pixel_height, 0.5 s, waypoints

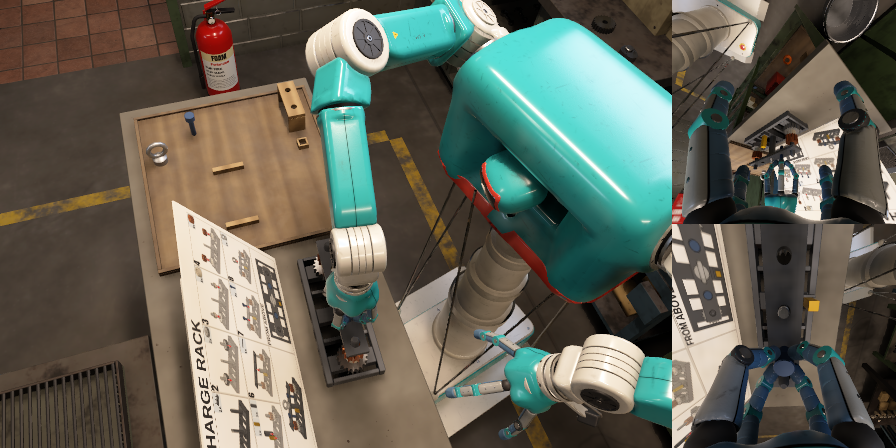R 52 869 369, 0 100 0, 86 0 -51, 16, tips 0 -14 123, 15 0 123, 0 15 123, -14 0 122. L 263 816 235, -34 92 20, 20 28 -94, 126, tips 0 73 123, 73 0 123, 0 -73 123, -73 0 123. Camera 1005, 3 85 53, 100 -3 0

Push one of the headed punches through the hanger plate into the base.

R348314122500500500485t500513493i482499490m500481489r518499490 L492382188
